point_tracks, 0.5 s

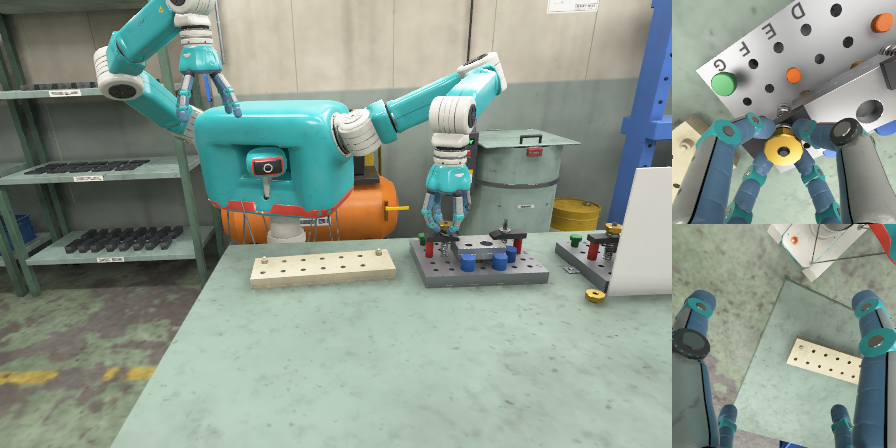R -268 -233 836, 4 93 36, 93 9 -35, 126, tips 0 -73 123, 72 0 123, 0 72 123, -72 0 123. L 220 3 801, 4 93 36, 97 -13 22, 23, tips 0 18 123, 19 0 123, 0 -19 123, -18 0 123. Base. Camera 395, -4 -93 -36
0: (197.4, 48.7, 0.792)
1: (179.0, 111.3, 0.861)
2: (236.6, 111.2, 0.810)
3: (0.000, -0.073, 0.123)
4: (0.072, 0.000, 0.123)
5: (0.000, 0.072, 0.123)
6: (-0.072, 0.000, 0.123)
10: (448.4, 165.3, 0.758)
11: (454.5, 222.9, 0.806)
12: (434.9, 225.7, 0.796)
13: (0.000, 0.018, 0.123)
14: (0.019, 0.000, 0.123)
15: (0.000, -0.019, 0.123)
16: (-0.018, 0.000, 0.123)
base: (0.000, 0.000, 0.000)

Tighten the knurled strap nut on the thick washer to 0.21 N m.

0: (197.3, 48.8, 0.792)
1: (179.0, 111.4, 0.861)
2: (236.5, 111.2, 0.810)
10: (448.5, 165.4, 0.757)
11: (451.1, 226.0, 0.791)
12: (438.3, 222.7, 0.810)
13: (0.000, 0.006, 0.117)
14: (-0.001, 0.000, 0.113)
15: (0.000, 0.002, 0.113)
16: (0.002, 0.000, 0.113)
